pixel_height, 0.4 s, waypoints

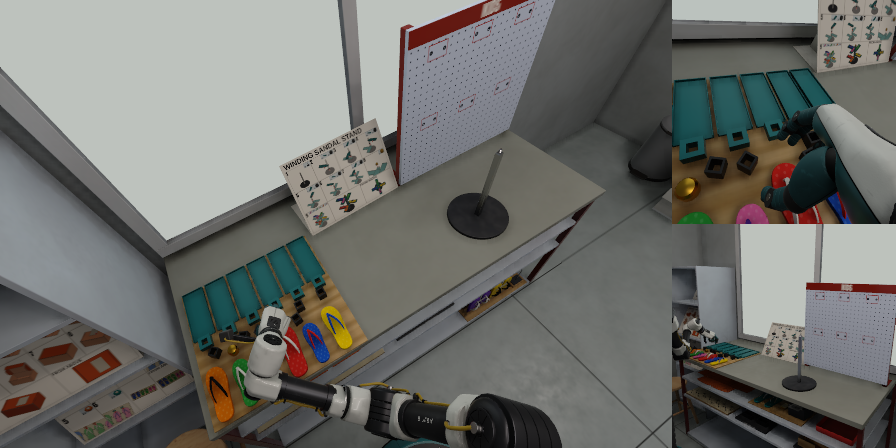R -317 895 325, -42 90 8, 19 0 98, 59, tips 15 9 124, 24 82 126, 6 85 125, -10 40 67, -21 39 59. Base. Camera 1025, -10 79 60, 99 12 0

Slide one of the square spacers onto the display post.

R262325109501511503479t500508500i500493500m500492500r500500499l500500501 B500500500
